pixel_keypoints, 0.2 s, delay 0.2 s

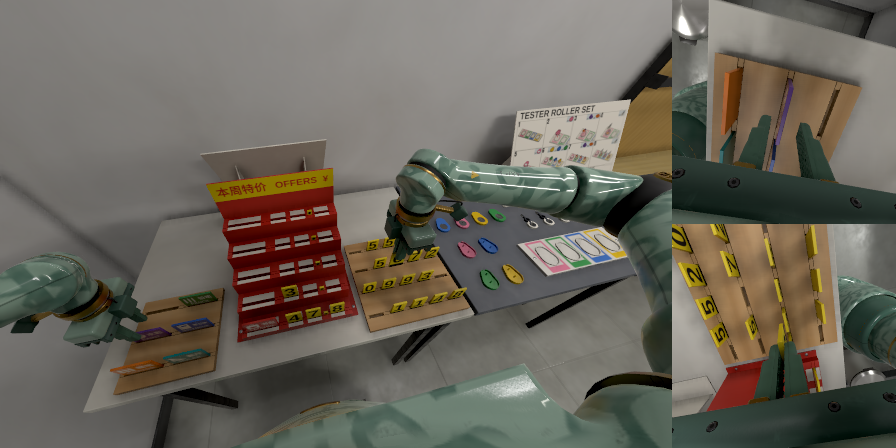R 147 66 518, 1 68 73, 22 71 -66, 4. L -441 228 494, -1 68 74, -22 -72 66, 30. Base. Camera 591, 0 -68 -74

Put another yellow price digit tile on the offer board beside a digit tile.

R523494453518545457520554465 L258619500305636500296670500 B500500500
